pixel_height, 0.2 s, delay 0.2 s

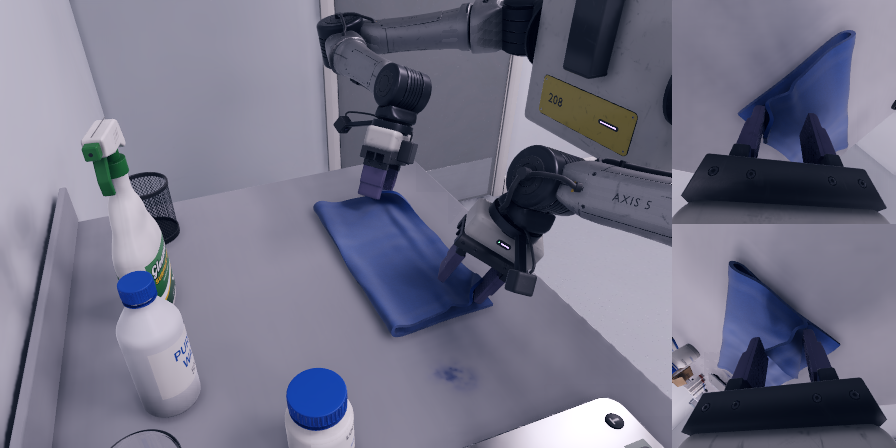R 50 454 780, -28 88 -38, 40 46 79, 46. L 154 457 540, -47 88 8, -84 -47 28, 46. Camera 492, -2 56 83, 100 4 0

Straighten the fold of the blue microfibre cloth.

R380153087523468494540 L497257084488532479540
